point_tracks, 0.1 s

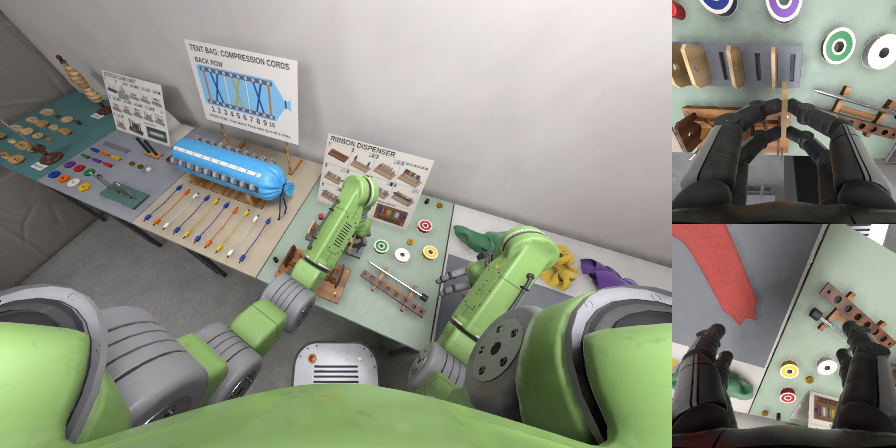R 385 187 663, 0 54 84, -100 0 0, 126, tips 18 -74 147, 18 74 147, -18 74 147, -18 -74 147. L 60 55 771, 1 54 84, 93 31 -20, 1, tips 18 9 145, 18 -8 145, -18 -9 145, -18 8 145. Base. Head 0 57. Camera 826, 0 -54 -84
0: (488.5, 271.5, 0.563)
1: (489.7, 286.1, 0.663)
2: (440.4, 286.0, 0.663)
3: (0.018, -0.074, 0.147)
4: (0.018, 0.074, 0.147)
5: (-0.018, 0.074, 0.147)
6: (-0.018, -0.074, 0.147)
10: (354.9, 220.0, 0.670)
11: (355.4, 240.1, 0.769)
12: (349.6, 238.1, 0.773)
13: (0.018, 0.009, 0.145)
14: (0.018, -0.008, 0.145)
15: (-0.018, -0.009, 0.145)
16: (-0.018, 0.008, 0.145)
base: (0.000, 0.000, 0.000)
head: (0.001, 0.999)

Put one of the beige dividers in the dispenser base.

0: (488.4, 271.5, 0.562)
1: (489.7, 286.1, 0.663)
2: (440.3, 286.1, 0.663)
10: (344.6, 228.4, 0.654)
11: (346.1, 248.1, 0.752)
12: (340.6, 246.1, 0.756)
13: (0.018, 0.001, 0.142)
14: (0.018, 0.003, 0.140)
15: (-0.018, 0.003, 0.139)
16: (-0.018, -0.003, 0.140)
head: (-0.001, 0.999)
